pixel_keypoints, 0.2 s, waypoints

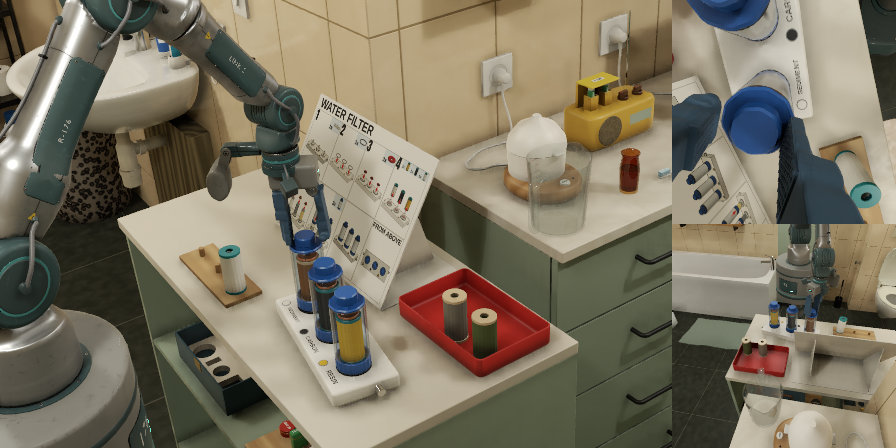R -77 20 1733, 10 87 49, -99 4 13, 48. Base. Camera 1838, -10 -86 -50

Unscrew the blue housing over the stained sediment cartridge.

R450421505474516497444504514 B500500500
